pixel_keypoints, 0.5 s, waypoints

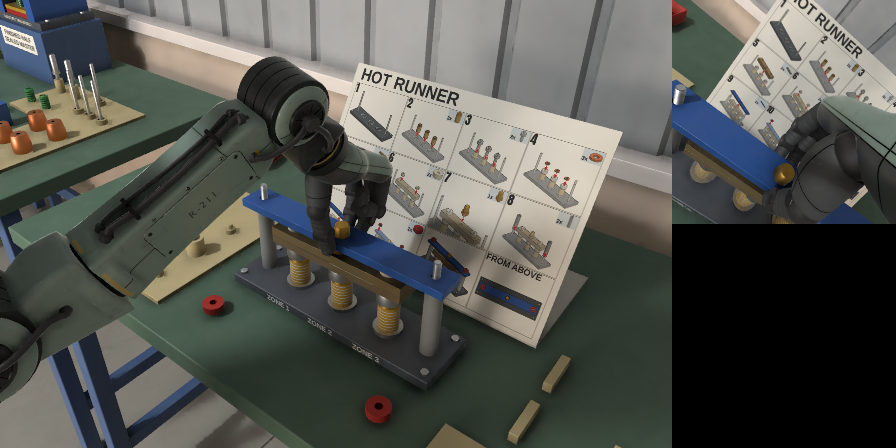R 9 10 804, 0 83 56, 61 -45 65, 37, tips 20 26 149, 30 82 150, 9 81 150, -14 51 67. Base. Camera 597, -1 -83 -56

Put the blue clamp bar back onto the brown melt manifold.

R505392500491528498518496502t500499500i500501500m500501500r500500500 B500500500
